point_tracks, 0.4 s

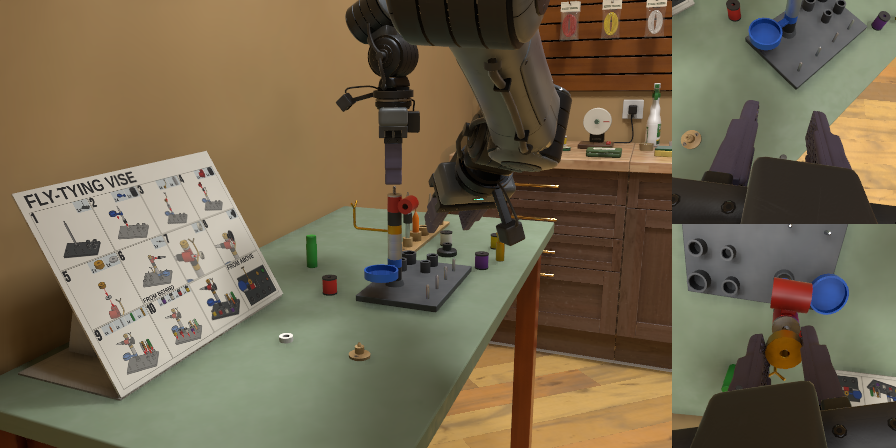R 103 -86 1184, 2 97 24, -10 24 -97, 29. L 161 -6 939, -15 44 88, 98 -7 21, 42. Base. Camera 424, -3 -97 -24
0: (392.4, 107.1, 1.155)
1: (392.7, 172.6, 1.207)
2: (392.4, 177.3, 1.160)
10: (476.8, 175.7, 0.833)
11: (468.2, 216.9, 0.945)
12: (427.6, 220.0, 0.933)
base: (0.000, 0.000, 0.000)

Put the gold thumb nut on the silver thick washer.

0: (392.6, 107.6, 1.152)
1: (392.8, 174.5, 1.191)
2: (392.7, 176.5, 1.171)
10: (476.8, 175.6, 0.833)
11: (468.2, 216.9, 0.945)
12: (427.5, 220.0, 0.933)
